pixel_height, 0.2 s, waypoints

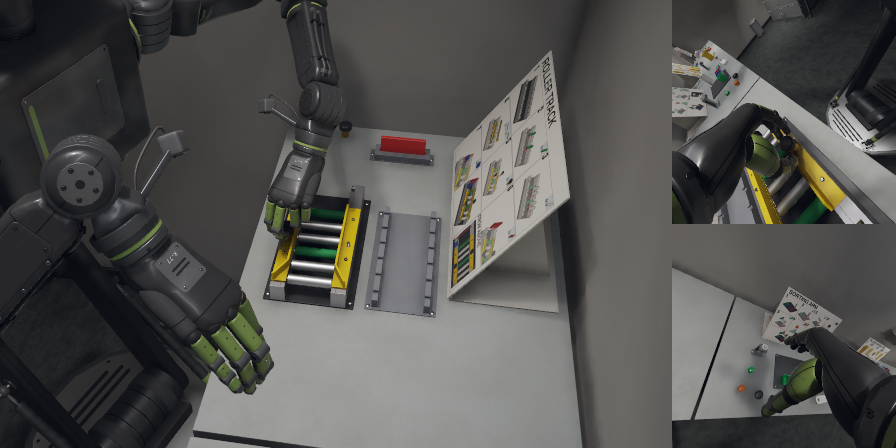R -119 618 460, 0 100 0, 88 0 -47, 96, tips 15 -12 123, 21 106 124, 4 106 125, -13 107 122, -28 104 102. L -77 909 940, -1 100 1, 45 0 89, 35, tips 15 -22 124, 24 -72 125, 6 -72 125, -10 -40 66, -21 -39 60. Base. Camera 991, 1 70 72, 100 -1 0

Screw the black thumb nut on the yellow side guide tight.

R214342373 L286222083500465500499t500500500i500500500m500500500l500500500 B500500500
